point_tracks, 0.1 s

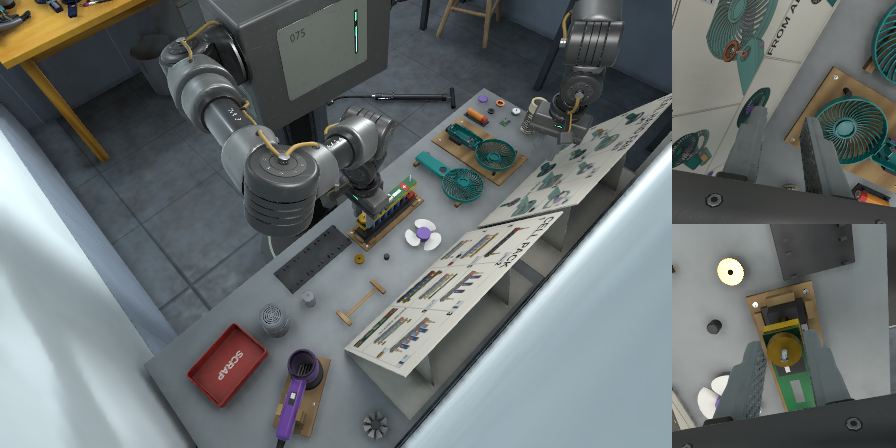R 66 -16 980, 6 52 85, -66 -62 42, 31. L 492 -170 988, 6 52 85, -86 -41 31, 28. Base. Camera 924, -6 -52 -85
0: (362.7, 185.7, 0.878)
1: (370.6, 222.7, 0.970)
2: (355.6, 209.5, 0.991)
10: (563.2, 113.3, 0.886)
11: (532.7, 147.6, 0.995)
12: (553.0, 154.8, 0.980)
base: (0.000, 0.000, 0.000)

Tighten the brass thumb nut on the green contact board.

0: (363.0, 185.8, 0.878)
1: (373.6, 218.6, 0.975)
2: (352.8, 213.6, 0.986)
10: (563.2, 113.2, 0.886)
11: (532.6, 147.6, 0.995)
12: (553.0, 154.8, 0.980)
